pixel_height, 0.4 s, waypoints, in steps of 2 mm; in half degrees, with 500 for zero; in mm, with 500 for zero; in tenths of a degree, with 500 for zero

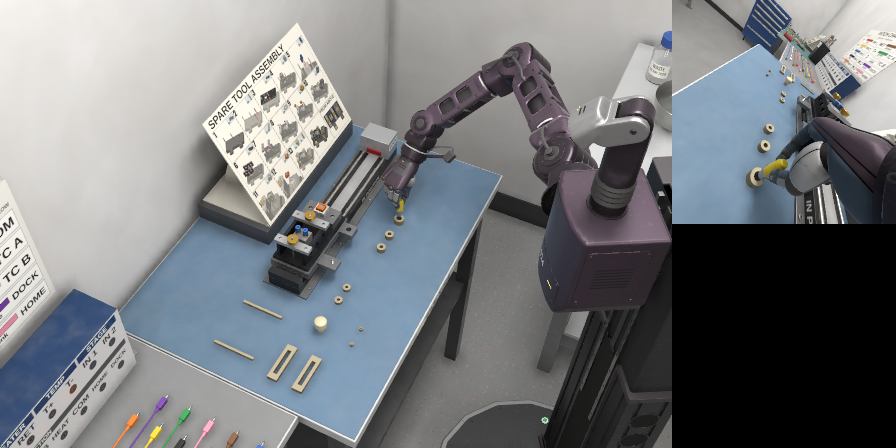R 129 1471 1349, -3 100 -3, -68 -4 -73, 3, tips 12 27 104, 14 48 105, 6 37 53, -8 34 48, -18 34 43. Base. Camera 2391, -1 75 66, 100 2 0

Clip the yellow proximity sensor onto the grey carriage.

R378203475499500499497t503528487i505473485m500501499r499501499l500501499 B500500500
